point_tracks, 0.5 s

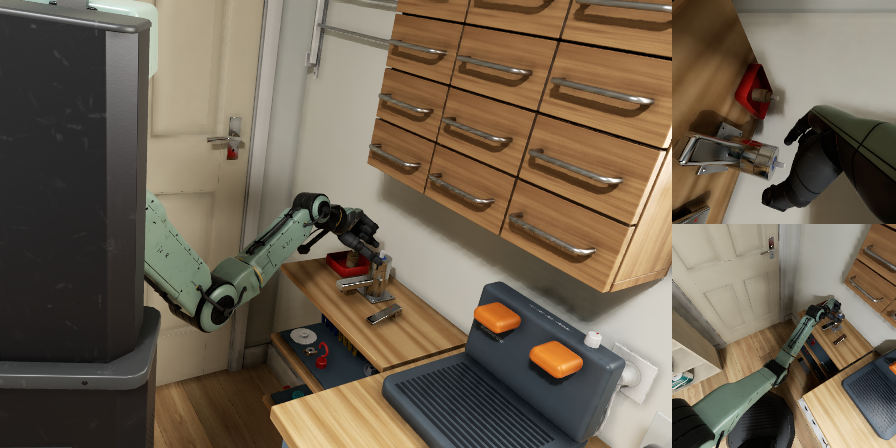R 102 70 1375, 74 61 26, 0 -39 92, 53, tips 20 6 149, 19 105 150, 8 52 86, -14 48 76. Base. Camera 701, 16 -91 -38
0: (340.0, 221.6, 1.344)
1: (375.0, 256.0, 1.342)
2: (373.1, 243.7, 1.409)
3: (0.020, 0.006, 0.149)
4: (0.019, 0.105, 0.150)
5: (0.008, 0.052, 0.086)
6: (-0.014, 0.048, 0.076)
base: (0.000, 0.000, 0.000)

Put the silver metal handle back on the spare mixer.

0: (343.7, 242.7, 1.249)
1: (383.9, 271.9, 1.278)
2: (372.2, 257.5, 1.341)
3: (0.020, 0.005, 0.149)
4: (0.020, 0.106, 0.150)
5: (0.007, 0.052, 0.089)
6: (-0.014, 0.048, 0.079)
